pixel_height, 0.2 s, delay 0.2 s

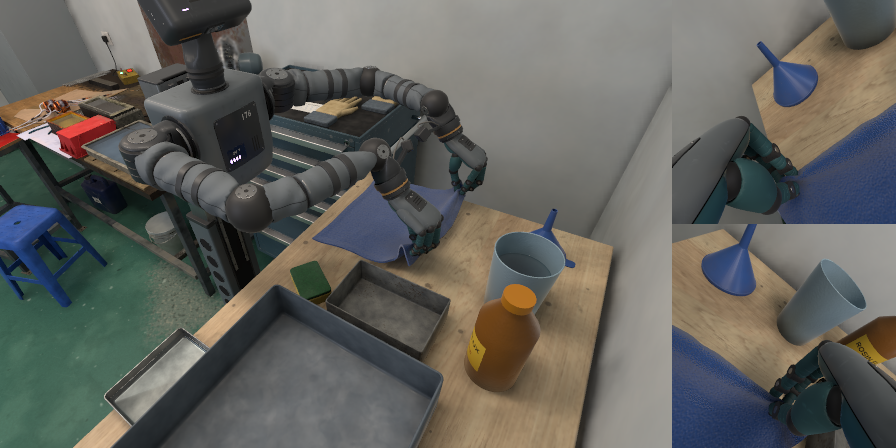R 145 558 567, 0 100 0, 82 0 -58, 0, tips 16 38 125, 23 53 126, 4 52 126, -12 47 122, -28 49 109. L 283 559 756, 0 100 0, -82 0 58, 2, tips 14 -34 125, 21 -50 125, 3 -51 125, -12 -47 122, -27 -48 109. Camera 628, -4 65 75, 100 6 0

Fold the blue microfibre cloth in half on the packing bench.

R415212147500500500500t501520492i498488496m500494497r500500500l501500500 L460160146500500500498t502477492i499510496m501505498r500500500l500500500
